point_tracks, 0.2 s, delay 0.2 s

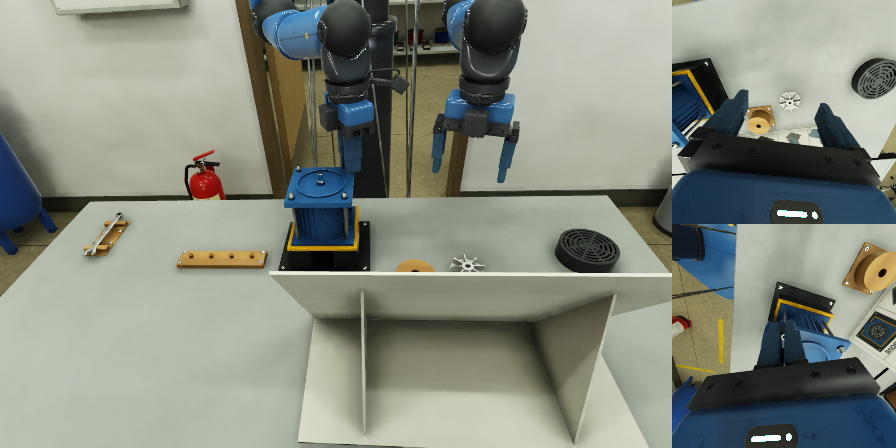R 26 -109 711, 6 77 63, 40 56 -73, 9. L 223 -94 661, 6 78 63, 92 20 -33, 94. Camera 525, -6 -78 -63
0: (346.7, 97.3, 0.635)
1: (346.2, 158.7, 0.721)
2: (353.0, 165.9, 0.700)
10: (480.0, 97.0, 0.586)
11: (504.1, 172.1, 0.642)
12: (433.7, 162.0, 0.680)

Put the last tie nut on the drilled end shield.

0: (347.7, 98.9, 0.633)
1: (350.2, 160.1, 0.719)
2: (350.8, 167.7, 0.698)
10: (480.3, 97.1, 0.586)
11: (504.3, 172.2, 0.642)
12: (433.9, 162.1, 0.680)
